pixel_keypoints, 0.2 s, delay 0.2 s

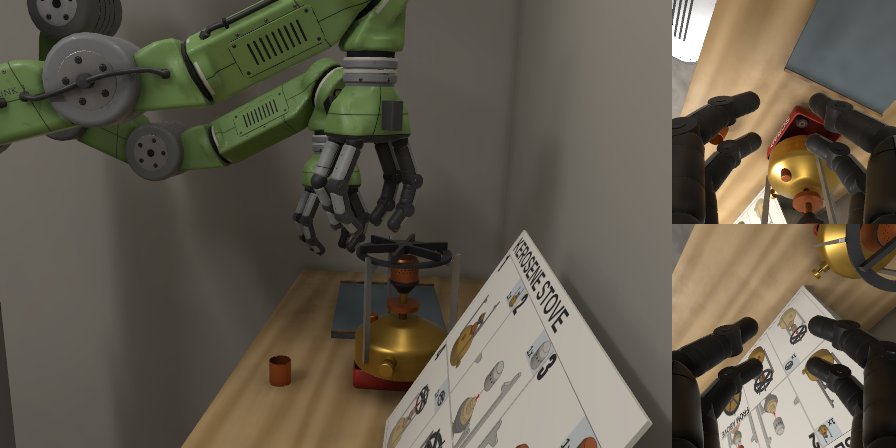R 35 -6 710, -2 98 22, 85 -10 51, 37, tips 19 -27 147, 18 26 147, -18 26 146, -18 -26 146. L -7 32 1026, 1 99 15, 93 -6 35, 36, tips 19 26 147, 18 -26 147, -18 -26 147, -18 27 147. Base. Camera 427, 2 -97 -22

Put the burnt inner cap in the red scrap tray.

done
